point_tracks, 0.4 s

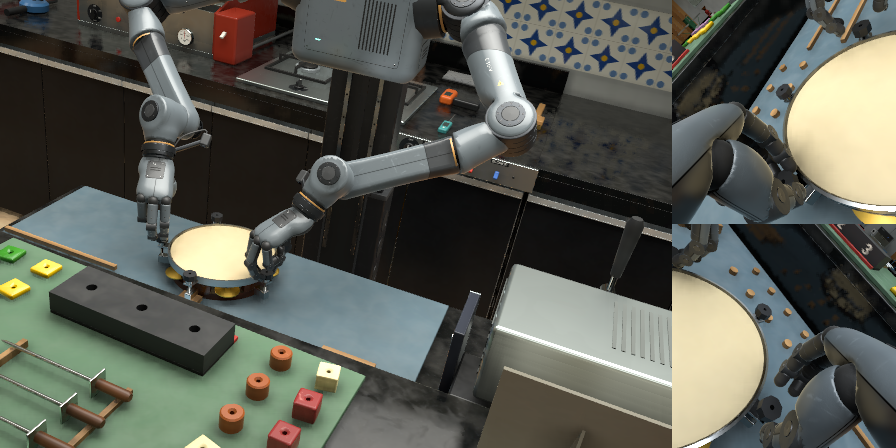R -347 6 1400, -13 86 49, 5 50 -87, 38, tips 17 20 124, 26 74 125, 6 74 124, -13 41 66. L -133 88 1348, -16 87 46, 83 -13 55, 13, tips 22 -33 123, 25 -61 124, 6 -63 124, -13 -42 57. Base. Camera 815, 14 -87 -48
0: (161.2, 171.9, 1.341)
1: (162.9, 219.0, 1.425)
2: (158.2, 233.6, 1.374)
3: (0.017, 0.020, 0.124)
4: (0.026, 0.074, 0.125)
5: (0.006, 0.074, 0.124)
6: (-0.013, 0.041, 0.066)
10: (273.0, 213.5, 1.294)
11: (272.8, 267.3, 1.357)
12: (257.8, 270.1, 1.340)
13: (0.022, -0.033, 0.123)
14: (0.025, -0.061, 0.124)
15: (0.006, -0.063, 0.124)
16: (-0.013, -0.042, 0.057)
base: (0.000, 0.000, 0.000)

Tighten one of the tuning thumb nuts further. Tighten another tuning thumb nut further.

0: (162.8, 178.0, 1.352)
1: (162.5, 226.7, 1.428)
2: (161.8, 238.6, 1.386)
3: (0.017, 0.028, 0.122)
4: (0.026, 0.070, 0.124)
5: (0.006, 0.070, 0.124)
6: (-0.013, 0.041, 0.065)
10: (273.4, 214.0, 1.290)
11: (273.5, 267.4, 1.356)
12: (258.5, 271.9, 1.333)
13: (0.021, -0.031, 0.123)
14: (0.025, -0.063, 0.124)
15: (0.006, -0.065, 0.124)
16: (-0.013, -0.042, 0.058)
